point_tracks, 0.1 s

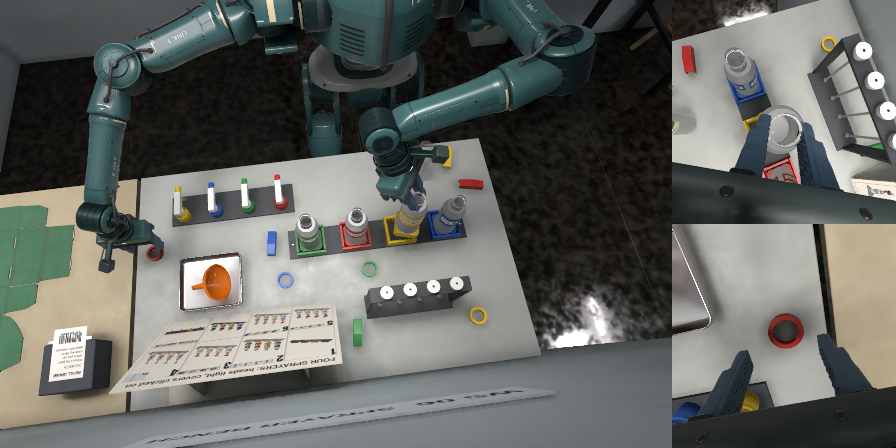R -486 58 1004, 1 34 94, -99 13 -3, 64. L 166 -52 812, 45 49 74, -42 85 -31, 26. Base. Camera 1021, -1 -34 -94
0: (119.5, 230.4, 0.891)
1: (160.9, 243.4, 1.005)
2: (127.9, 247.7, 1.003)
10: (395.9, 162.4, 0.723)
11: (411.6, 207.1, 0.805)
12: (419.7, 188.4, 0.819)
base: (0.000, 0.000, 0.000)

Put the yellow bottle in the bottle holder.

0: (119.5, 230.4, 0.891)
1: (160.8, 243.5, 1.005)
2: (127.8, 247.7, 1.003)
10: (392.0, 166.1, 0.742)
11: (410.9, 204.8, 0.827)
12: (415.0, 189.1, 0.839)
